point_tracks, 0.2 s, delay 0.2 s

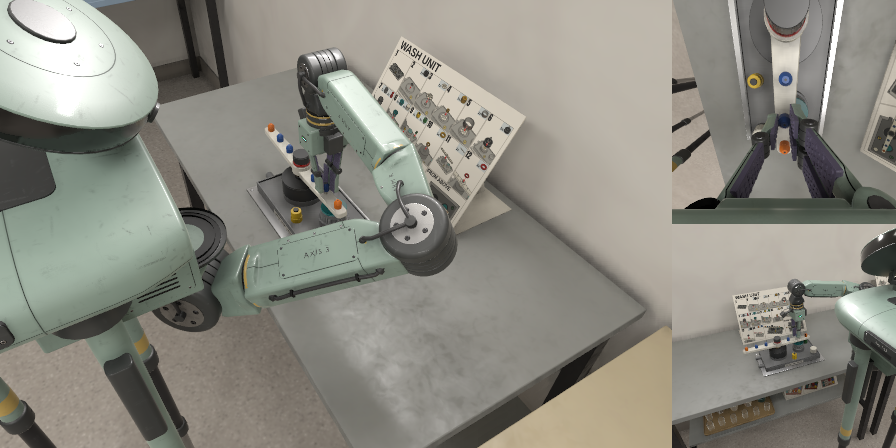R -22 -85 1076, 1 73 68, 87 -35 36, 14. Base. Camera 824, 0 -72 -69
0: (322.9, 131.5, 0.994)
1: (317.0, 183.9, 1.070)
2: (331.4, 178.7, 1.082)
base: (0.000, 0.000, 0.000)

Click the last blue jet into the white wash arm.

0: (322.1, 132.7, 0.995)
1: (317.9, 184.4, 1.072)
2: (330.2, 179.8, 1.083)
